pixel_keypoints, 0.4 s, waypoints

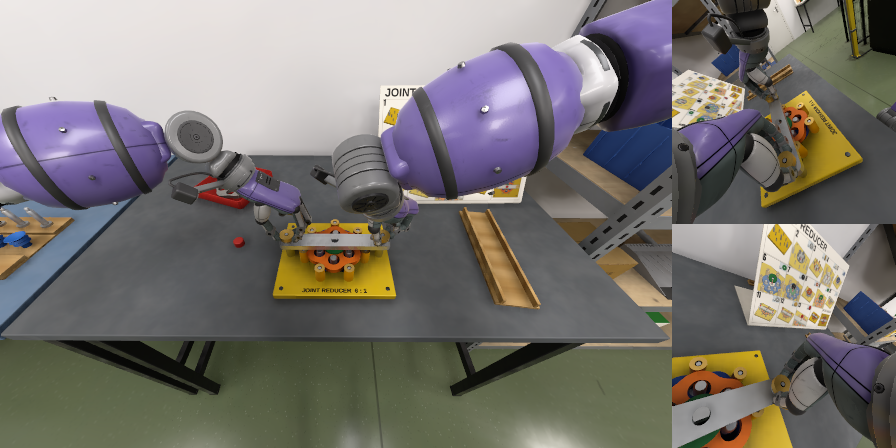R 96 24 455, -1 70 71, 72 -49 49, 21, tips 14 30 124, 18 67 125, 6 64 124, -10 40 61. L -102 21 457, -1 71 71, -100 5 -6, 19, tips 19 -30 123, 24 -65 124, 5 -64 123, -10 -41 62. Base. Head 0 45. Camera 417, 0 -71 -71

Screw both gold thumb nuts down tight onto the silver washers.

R556442502540517519551512486t507535485i504481494m499486495r500501496 L440441497446512507456516488t501458478i497523491m500520491r500499496 B500500500 E501500
